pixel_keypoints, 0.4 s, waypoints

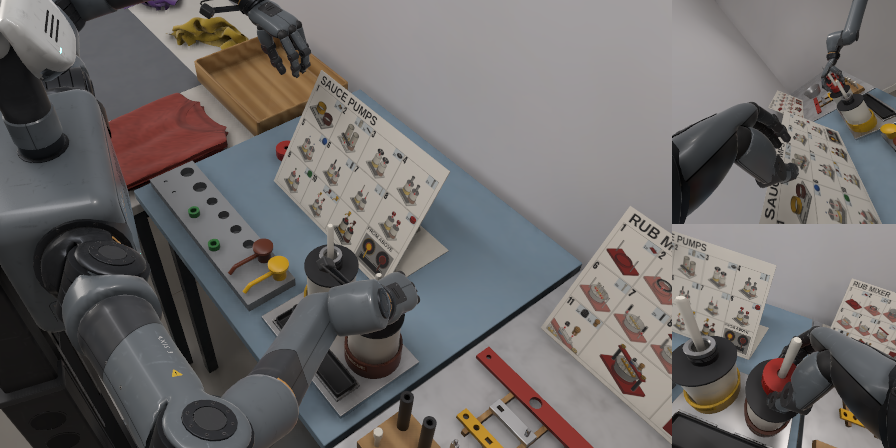R 73 138 1129, -21 40 89, 83 -41 38, 48, tips 17 14 124, 26 79 125, 6 78 124, -14 43 56. L -96 -321 1330, 29 80 52, -71 -19 68, 34, tips 16 -21 124, 26 -72 125, 6 -72 125, -13 -40 66. Base. Camera 1967, 0 -68 -74

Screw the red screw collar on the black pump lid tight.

R554589498526624507554611496t501515498i499492499m500492498r500500500 L433181501t500501500i500499500m500500500r500500500 B500500500
